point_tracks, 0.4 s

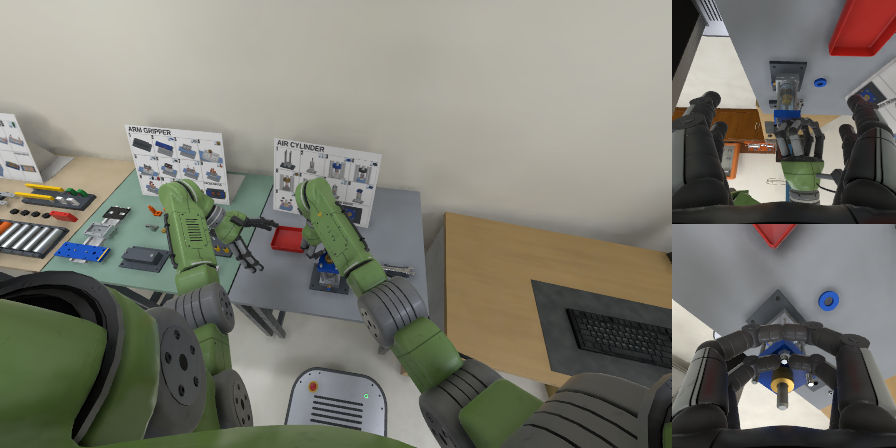R -51 80 793, 0 59 81, 75 -53 38, 0, tips 18 -6 129, 18 4 129, -18 12 131, -18 -12 131. L -217 67 738, 64 53 56, 15 -80 58, 126, tips 18 74 147, 18 -74 147, -18 -74 147, -18 74 147. Base. Camera 839, 0 -59 -81
0: (317.0, 226.4, 0.696)
1: (317.0, 249.4, 0.789)
2: (321.8, 245.8, 0.797)
3: (0.018, -0.006, 0.129)
4: (0.018, 0.004, 0.129)
5: (-0.018, 0.012, 0.131)
6: (-0.018, -0.012, 0.131)
10: (228.0, 224.3, 0.670)
11: (270.4, 225.5, 0.780)
12: (255.0, 267.0, 0.696)
13: (0.018, 0.074, 0.147)
14: (0.018, -0.074, 0.147)
15: (-0.018, -0.074, 0.147)
16: (-0.018, 0.074, 0.147)
base: (0.000, 0.000, 0.000)

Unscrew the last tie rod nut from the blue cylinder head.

0: (315.9, 227.4, 0.694)
1: (316.2, 250.8, 0.786)
2: (319.9, 246.4, 0.796)
3: (0.018, 0.009, 0.116)
4: (0.018, -0.020, 0.108)
5: (-0.018, -0.017, 0.107)
6: (-0.018, 0.017, 0.107)
10: (227.9, 224.2, 0.671)
11: (270.3, 225.5, 0.781)
12: (254.9, 266.9, 0.696)
